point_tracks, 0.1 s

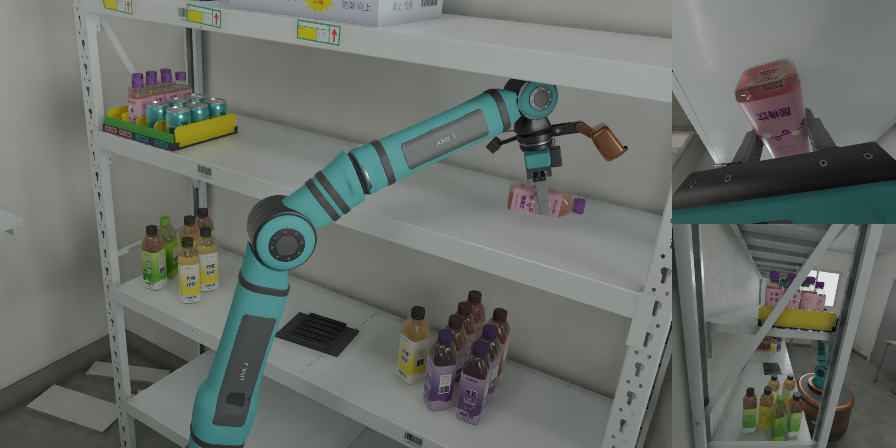R 427 -43 1344, 23 92 32, 26 -38 89, 51. Base. Camera 1043, 5 -92 -40
0: (535.3, 146.1, 1.305)
1: (543.2, 208.2, 1.312)
2: (542.5, 196.1, 1.376)
base: (0.000, 0.000, 0.000)

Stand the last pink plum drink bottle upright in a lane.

0: (524.5, 144.7, 1.337)
1: (528.3, 205.2, 1.341)
2: (536.4, 196.8, 1.390)
